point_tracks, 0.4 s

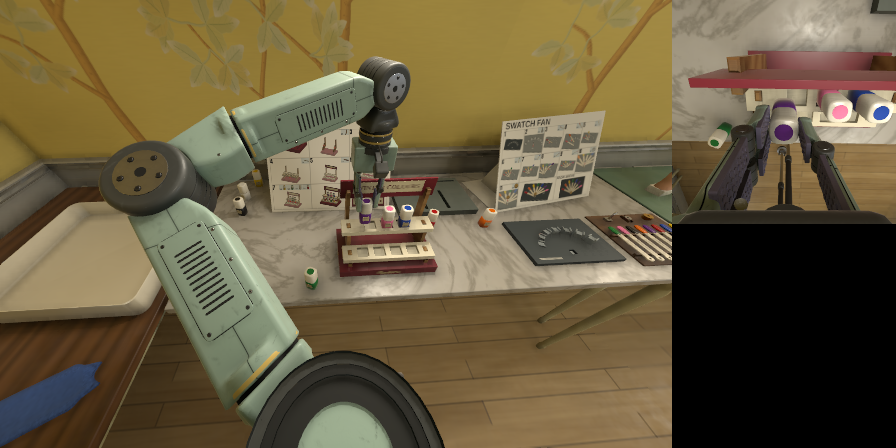R 75 -58 544, -1 72 70, 100 -4 6, 28. Base. Camera 547, 0 -70 -72
0: (371.8, 153.2, 0.461)
1: (356.0, 199.7, 0.543)
2: (375.6, 199.0, 0.546)
base: (0.000, 0.000, 0.000)

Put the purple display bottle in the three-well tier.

0: (377.8, 157.6, 0.478)
1: (367.3, 201.5, 0.562)
2: (375.4, 201.2, 0.563)
